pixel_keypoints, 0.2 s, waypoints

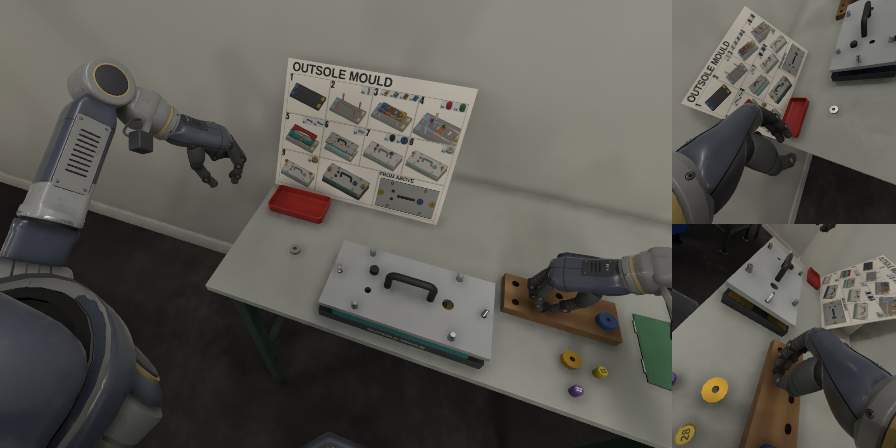R 389 148 611, -3 62 78, -89 -38 26, 10, tips 15 33 125, 24 57 126, 6 59 125, -10 41 58, -22 41 52. L -222 -90 651, 0 64 77, -91 33 -27, 24, tips 15 -27 125, 23 -66 125, 7 -66 125, -10 -40 66, -21 -39 59. Base. Camera 606, 0 -64 -77

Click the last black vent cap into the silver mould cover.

R737521387701588407688580403t501509498i499495498m500496499r500501499l500500500 L367351500374436499399426501t500501500m500500500r500500499l500500499 B500501500
